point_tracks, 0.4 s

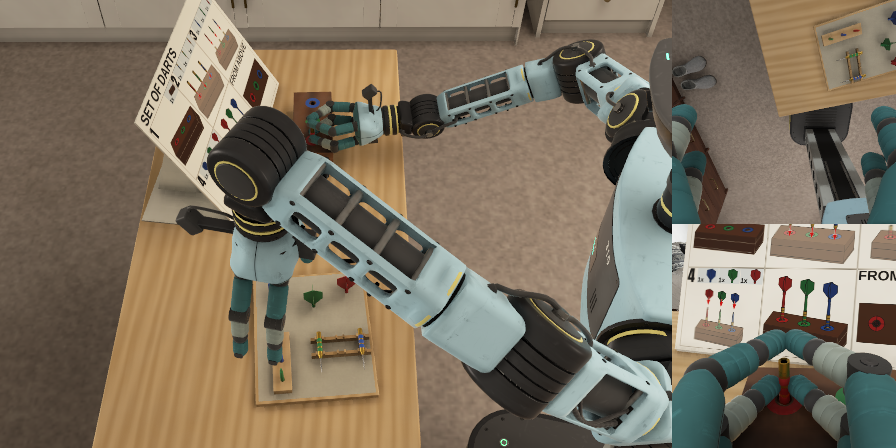R -42 -189 1588, -99 10 2, -7 -77 63, 0, tips 19 -5 131, 19 8 131, -19 10 131, -19 -10 131. L -66 80 875, 1 63 77, 23 -76 61, 112, tips 19 66 131, 19 -66 131, -19 -66 131, -19 66 131. Base. Camera 1194, -1 -63 -78
0: (374.5, 120.8, 1.586)
1: (314.2, 130.7, 1.582)
2: (313.7, 123.7, 1.594)
3: (0.019, -0.005, 0.131)
4: (0.019, 0.008, 0.131)
5: (-0.019, 0.010, 0.131)
6: (-0.019, -0.010, 0.131)
10: (265.3, 227.5, 0.782)
11: (290.1, 249.8, 0.915)
12: (256.2, 348.3, 0.834)
13: (0.019, 0.066, 0.131)
14: (0.019, -0.066, 0.131)
15: (-0.019, -0.066, 0.131)
16: (-0.019, 0.066, 0.131)
base: (0.000, 0.000, 0.000)

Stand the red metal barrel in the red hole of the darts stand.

0: (374.3, 122.1, 1.589)
1: (314.2, 132.0, 1.585)
2: (313.6, 124.9, 1.597)
3: (0.019, -0.002, 0.129)
4: (0.019, 0.003, 0.129)
5: (-0.019, 0.003, 0.129)
6: (-0.019, -0.003, 0.129)
10: (265.3, 227.6, 0.782)
11: (290.2, 249.8, 0.915)
12: (256.3, 348.4, 0.834)
